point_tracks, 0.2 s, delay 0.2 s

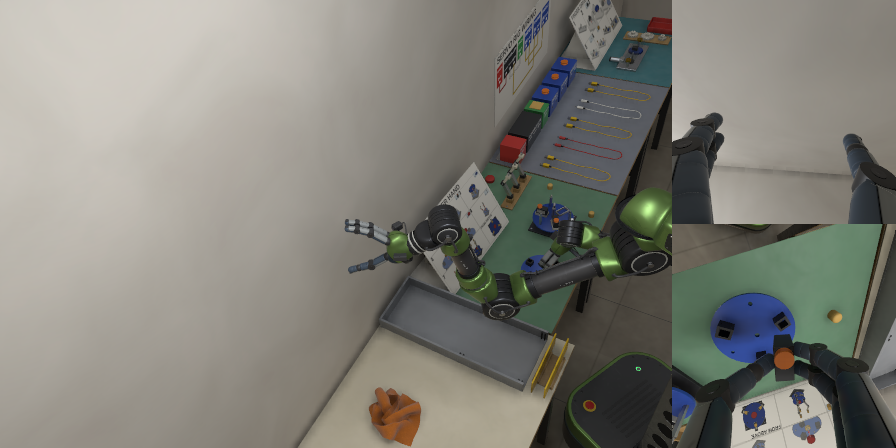R 737 133 2007, -19 61 77, -69 47 -54, 15, tips 0 -17 145, 12 16 146, -12 15 147. L 41 60 1434, -100 2 8, 7 76 64, 126, tips 0 75 145, 12 -74 147, -12 -74 146. Base. Camera 2592, -20 -66 -72
0: (563.5, 241.0, 1.915)
1: (549.0, 258.7, 2.017)
2: (544.0, 263.8, 1.998)
3: (0.000, -0.017, 0.145)
4: (0.012, 0.016, 0.146)
5: (-0.012, 0.015, 0.147)
10: (399.9, 246.4, 1.424)
11: (352.9, 268.1, 1.481)
12: (349.9, 225.0, 1.387)
13: (0.000, 0.075, 0.145)
14: (0.012, -0.074, 0.147)
15: (-0.012, -0.074, 0.146)
base: (0.000, 0.000, 0.000)

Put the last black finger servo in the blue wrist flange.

0: (557.9, 204.8, 1.944)
1: (553.4, 226.1, 2.038)
2: (553.3, 230.5, 2.025)
3: (0.000, -0.008, 0.142)
4: (0.012, 0.008, 0.144)
5: (-0.012, 0.005, 0.144)
10: (399.9, 246.4, 1.424)
11: (352.8, 268.1, 1.481)
12: (349.9, 224.9, 1.387)
15: (-0.012, -0.075, 0.146)
